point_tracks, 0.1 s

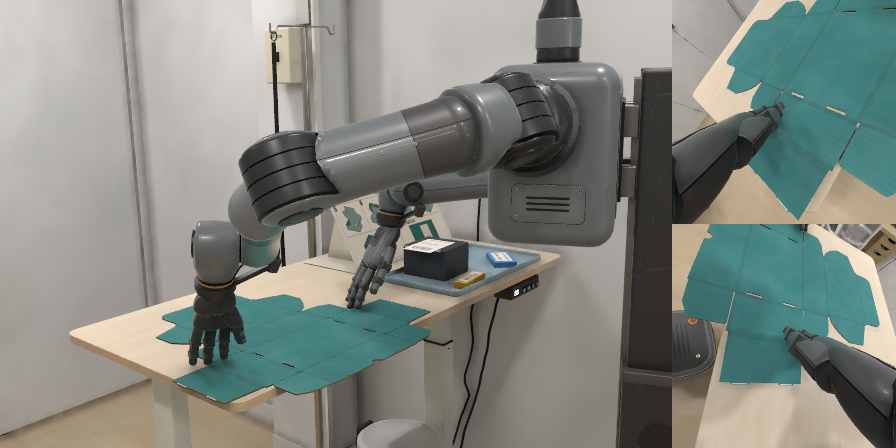R 132 137 1596, 45 84 31, -84 51 -17, 29, tips 58 103 74, 33 143 96, 6 153 101, -22 145 97. L -174 237 1216, 18 98 -12, 37 -18 -91, 28, tips 58 -103 74, 33 -143 96, 6 -153 102, -22 -144 97. Base. Camera 1392, -3 -98 -21
0: (372.0, 240.3, 1.558)
1: (405.5, 280.7, 1.600)
2: (386.8, 292.6, 1.592)
3: (0.058, 0.103, 0.074)
4: (0.033, 0.143, 0.096)
5: (0.006, 0.153, 0.101)
6: (-0.022, 0.145, 0.097)
10: (217.5, 295.3, 1.231)
11: (232.6, 367.6, 1.194)
12: (225.4, 367.8, 1.237)
13: (0.058, -0.103, 0.074)
14: (0.033, -0.143, 0.096)
15: (0.006, -0.153, 0.102)
16: (-0.022, -0.144, 0.097)
base: (0.000, 0.000, 0.000)

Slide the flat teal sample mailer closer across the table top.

0: (372.1, 243.0, 1.559)
1: (406.4, 282.4, 1.600)
2: (389.3, 294.1, 1.593)
3: (0.059, 0.103, 0.074)
5: (0.006, 0.147, 0.108)
10: (218.6, 298.5, 1.232)
11: (234.1, 370.4, 1.194)
12: (227.7, 371.2, 1.234)
13: (0.057, -0.103, 0.074)
15: (0.006, -0.146, 0.109)
16: (-0.021, -0.144, 0.097)
base: (-0.009, 0.000, 0.000)
